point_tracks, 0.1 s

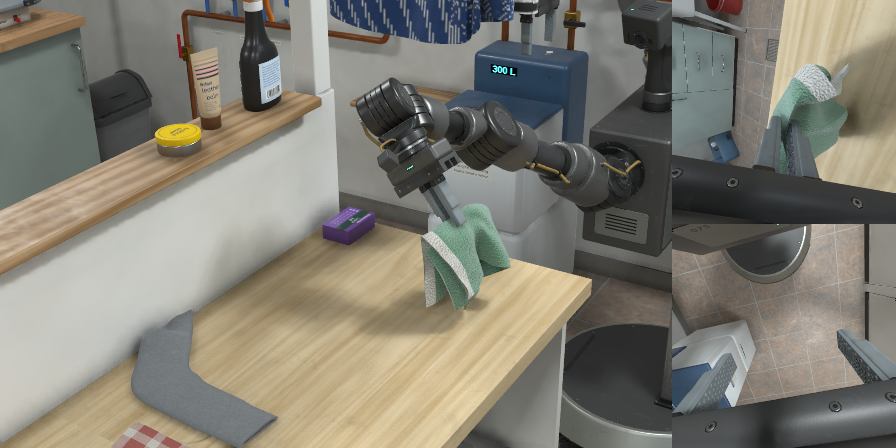R 453 -407 2292, 4 89 44, -57 39 -73, 110. L 186 -6 1613, 52 85 0, -58 36 73, 8. Camera 879, -4 -90 -44
0: (539.5, -11.9, 2.239)
1: (549.1, 34.1, 2.340)
2: (524.6, 49.1, 2.245)
10: (413.7, 154.1, 1.614)
11: (447.2, 222.3, 1.623)
12: (459.2, 215.8, 1.603)

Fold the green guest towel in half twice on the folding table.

0: (539.6, -11.9, 2.239)
1: (549.1, 34.1, 2.340)
2: (524.6, 49.1, 2.245)
10: (413.6, 154.1, 1.614)
11: (447.9, 221.9, 1.622)
12: (458.6, 216.0, 1.604)
